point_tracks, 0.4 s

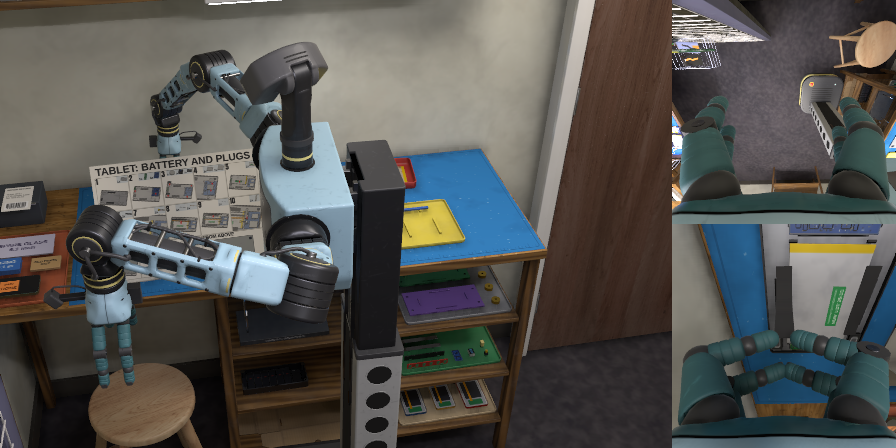R -473 -145 2411, -6 82 57, 18 57 -80, 9, tips 19 -12 109, 19 13 109, -19 6 107, -19 -5 107. L -342 194 1326, 0 81 59, -16 -58 80, 112, tips 19 66 131, 19 -66 131, -19 -66 131, -19 66 131. Base. Camera 2227, 1 -81 -59
0: (167.5, 135.7, 2.342)
1: (169.8, 169.7, 2.423)
2: (170.1, 175.1, 2.399)
3: (0.019, -0.012, 0.109)
4: (0.019, 0.013, 0.109)
5: (-0.019, 0.006, 0.107)
6: (-0.019, -0.005, 0.107)
10: (105.9, 288.3, 1.255)
11: (119.6, 318.5, 1.378)
12: (115.6, 377.0, 1.273)
13: (0.019, 0.066, 0.131)
14: (0.019, -0.066, 0.131)
15: (-0.019, -0.066, 0.131)
16: (-0.019, 0.066, 0.131)
base: (0.000, 0.000, 0.000)

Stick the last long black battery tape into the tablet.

0: (167.6, 136.9, 2.344)
1: (169.9, 171.7, 2.421)
2: (170.1, 175.4, 2.405)
3: (0.019, -0.006, 0.105)
4: (0.019, 0.004, 0.103)
5: (-0.019, 0.000, 0.103)
6: (-0.019, 0.001, 0.103)
10: (105.9, 288.4, 1.255)
11: (119.6, 318.6, 1.378)
12: (115.5, 377.1, 1.273)
